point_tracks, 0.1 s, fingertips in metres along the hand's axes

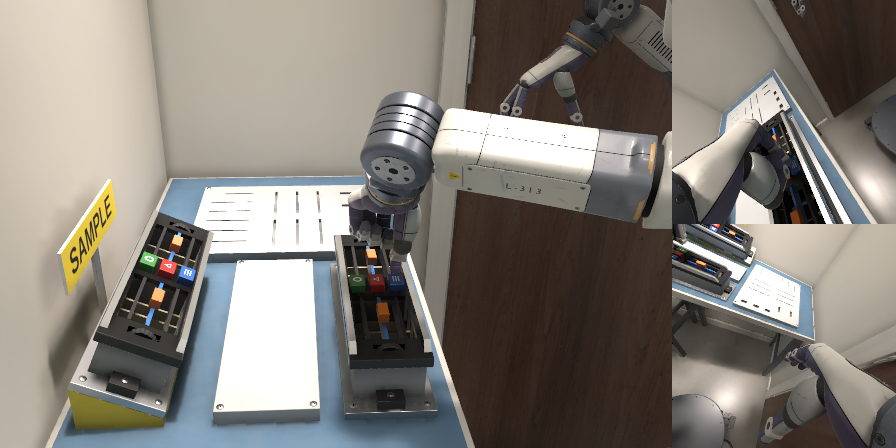R 356 -164 1109, 9 96 26, -97 2 24, 96, tips 15 -12 123, 21 106 124, 4 106 125, -13 107 122, -28 104 102. L 72 50 794, 0 90 44, 7 44 -90, 0, tips 21 -44 80, 17 -49 125, 6 -44 75, -10 -40 66, -23 -38 60. Base. Camera 470, 1 -90 -44
0: (542.4, 55.3, 1.077)
1: (578.4, 125.4, 1.095)
2: (507.6, 129.3, 1.123)
3 thumb: (0.015, -0.012, 0.123)
4 index: (0.021, 0.106, 0.124)
5 middle: (0.004, 0.106, 0.125)
6 ring: (-0.013, 0.107, 0.122)
7 little: (-0.028, 0.104, 0.102)
10: (398.0, 172.5, 0.741)
11: (394.6, 267.8, 0.785)
12: (392.2, 259.8, 0.803)
13 thumb: (0.021, -0.044, 0.080)
14 index: (0.017, -0.049, 0.125)
15 middle: (0.006, -0.044, 0.075)
16 ring: (-0.010, -0.040, 0.066)
17 little: (-0.023, -0.038, 0.060)
base: (0.000, 0.000, 0.000)

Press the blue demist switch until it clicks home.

0: (543.0, 55.0, 1.078)
1: (578.9, 125.1, 1.096)
2: (508.1, 128.9, 1.123)
10: (402.4, 140.3, 0.734)
11: (398.5, 238.3, 0.778)
12: (396.1, 230.9, 0.796)
13 thumb: (0.021, -0.044, 0.081)
16 ring: (-0.010, -0.040, 0.067)
17 little: (-0.022, -0.039, 0.061)
